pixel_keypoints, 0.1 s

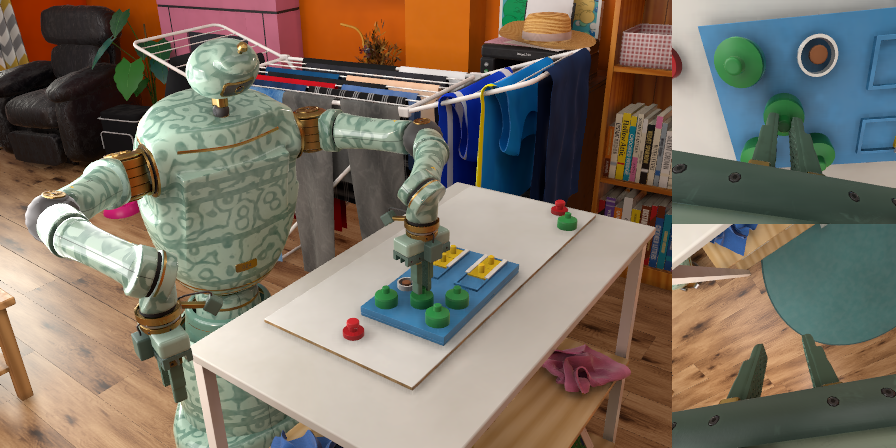R -262 262 1071, 6 90 43, 55 33 -77, 41. L 178 127 1365, 6 90 43, 83 -29 48, 14. Base. Camera 786, -6 -90 -43

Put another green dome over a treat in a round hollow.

R326647500 L584513499594584503575596496 B500500500
